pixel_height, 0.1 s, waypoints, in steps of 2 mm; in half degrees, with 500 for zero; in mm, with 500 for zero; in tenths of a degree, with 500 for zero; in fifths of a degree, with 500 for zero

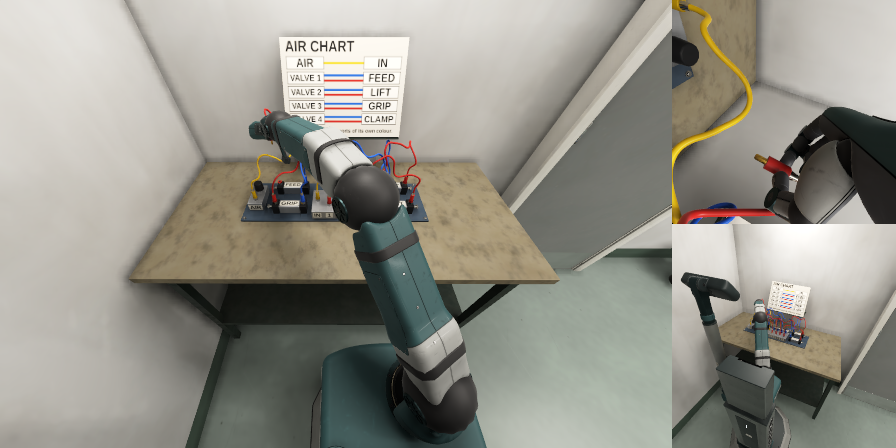R -223 375 746, 14 48 86, -99 0 16, 0, tips 18 35 106, 19 56 107, 6 44 63. Base. Head 0 49. Camera 1473, 0 75 66, 100 0 0

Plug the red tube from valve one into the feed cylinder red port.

R275148520498499496501t503520487i504481486m500500500 B501500500 E496501
